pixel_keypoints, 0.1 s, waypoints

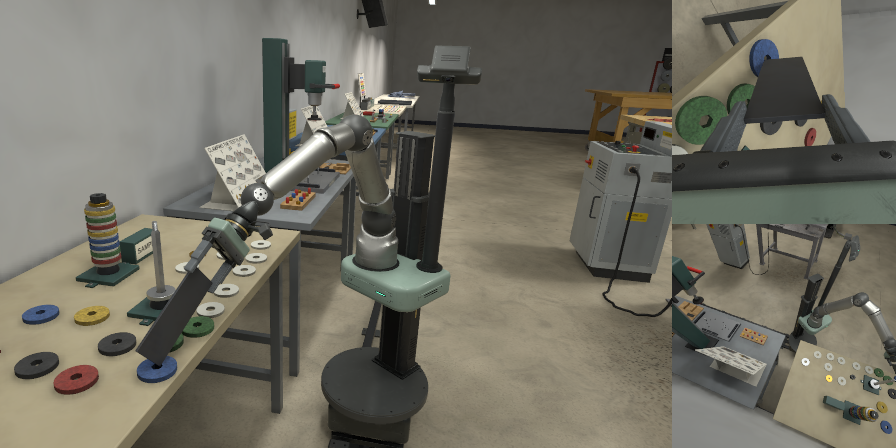R -288 114 1000, -46 77 -44, -30 -60 -74, 76. Base. Camera 601, 3 -94 -33

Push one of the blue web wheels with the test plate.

R400510506379589502359558510 B500500500
